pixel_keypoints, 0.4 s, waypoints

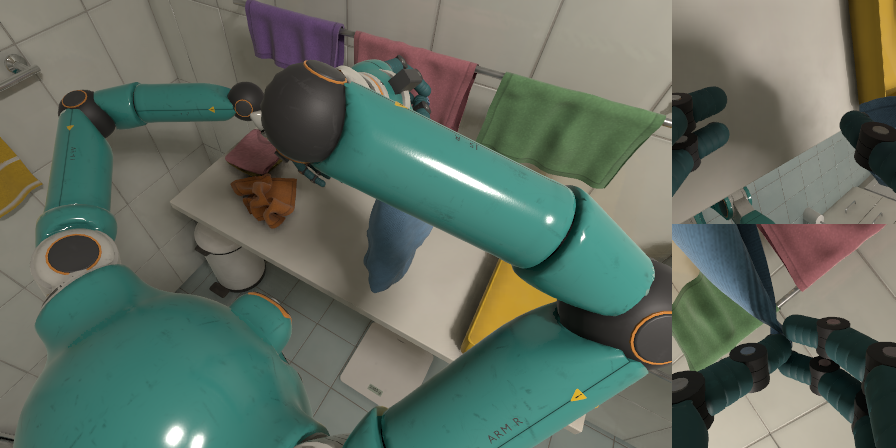R 101 -155 474, 52 -31 80, -52 -86 0, 0, tips 0 -5 142, 12 7 145, -12 3 144. L -10 -102 838, 69 57 46, 50 9 -86, 66, tips 0 42 146, 12 -41 147, -12 -41 146. Base. Camera 1667, -2 -61 -79

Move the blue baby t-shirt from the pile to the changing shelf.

R537320500584323500576302500t500508496i500490496m500495498 L446374508503411463487432486t500507500i500492500m500492500 B500499500
